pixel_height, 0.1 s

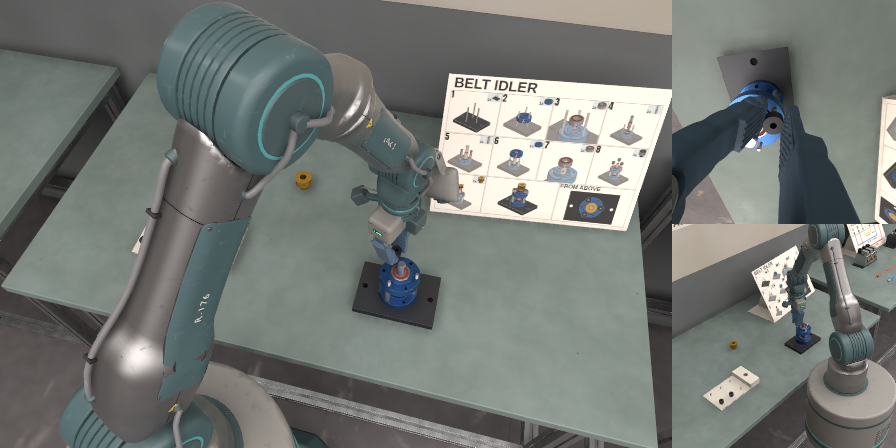R 88 811 491, 4 100 1, 64 -4 77, 19. Base. Camera 938, -3 83 56, 100 3 0

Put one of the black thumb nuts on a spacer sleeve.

R396247122501500498491
